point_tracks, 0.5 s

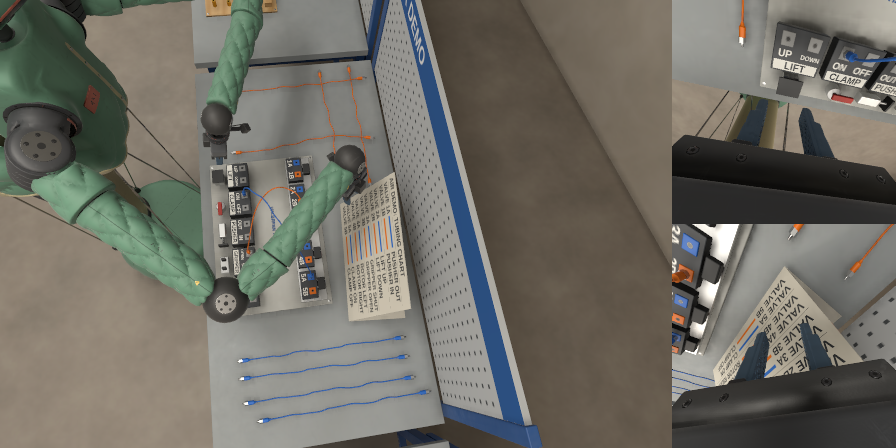R 52 -92 1370, 6 41 91, 58 -76 30, 40. L -382 -226 1386, -22 33 92, 13 94 -31, 40. Base. Camera 2295, 6 -32 -95
0: (349.7, 175.8, 1.260)
1: (345.6, 201.6, 1.361)
2: (356.2, 187.8, 1.379)
10: (217.1, 134.8, 1.276)
11: (218.8, 162.2, 1.376)
12: (217.8, 145.8, 1.395)
base: (0.000, 0.000, 0.000)

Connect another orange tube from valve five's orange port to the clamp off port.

0: (349.8, 139.0, 1.345)
1: (356.4, 168.0, 1.435)
2: (362.8, 153.6, 1.455)
10: (234.1, 127.4, 1.330)
11: (225.4, 153.9, 1.419)
12: (224.4, 138.1, 1.438)
